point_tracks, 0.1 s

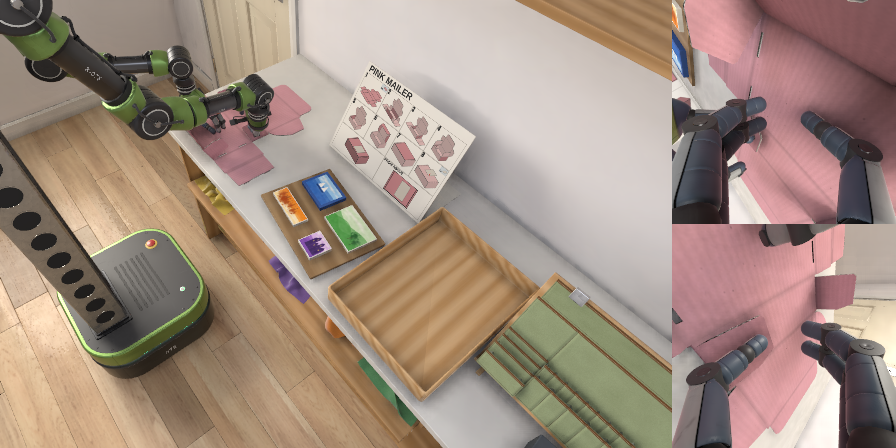R -295 -352 1554, -40 -16 90, -28 -92 -28, 34, tips 0 -26 146, 12 26 146, -12 25 147. L -400 -318 1541, 53 74 41, -66 6 75, 35, tips 0 26 145, 12 -26 146, -12 -25 147. Base. Camera 1089, 4 -60 -80
0: (255.7, 116.3, 1.446)
1: (249.8, 125.9, 1.562)
2: (244.4, 110.2, 1.547)
3: (0.000, -0.026, 0.146)
4: (0.012, 0.026, 0.146)
5: (-0.012, 0.025, 0.147)
10: (191.1, 96.6, 1.491)
11: (211.0, 129.1, 1.561)
12: (218.7, 125.6, 1.520)
13: (0.000, 0.026, 0.145)
14: (0.012, -0.026, 0.146)
15: (-0.012, -0.025, 0.147)
base: (0.000, 0.000, 0.000)

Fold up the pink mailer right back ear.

0: (255.2, 119.2, 1.462)
1: (249.4, 128.5, 1.578)
2: (244.1, 112.9, 1.563)
3: (0.000, -0.026, 0.145)
4: (0.012, 0.025, 0.146)
10: (191.1, 99.2, 1.500)
11: (208.9, 132.3, 1.581)
12: (220.8, 127.0, 1.518)
13: (0.000, 0.055, 0.147)
15: (-0.012, -0.026, 0.147)
